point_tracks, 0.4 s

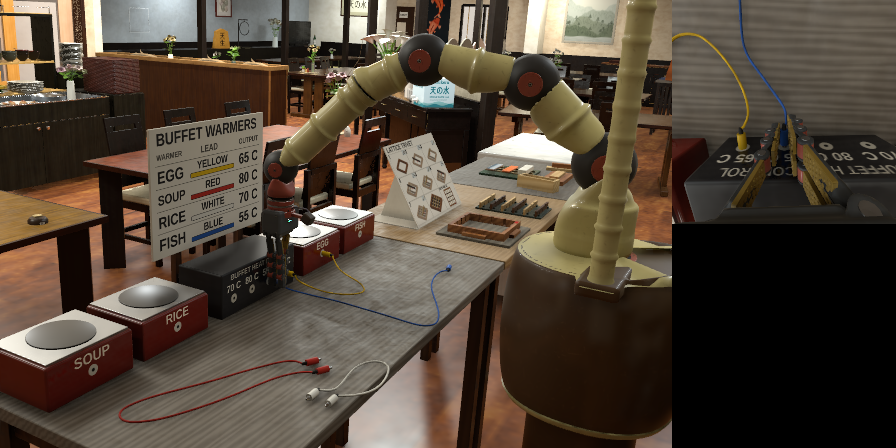R -138 132 1718, -3 96 28, -48 23 -85, 12. Base. Camera 674, 4 -96 -28
0: (279.4, 230.0, 1.685)
1: (282.5, 274.7, 1.732)
2: (275.3, 278.5, 1.705)
base: (0.000, 0.000, 0.000)

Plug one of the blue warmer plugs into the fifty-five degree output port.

0: (277.5, 228.6, 1.688)
1: (278.5, 273.8, 1.730)
2: (274.0, 276.1, 1.713)
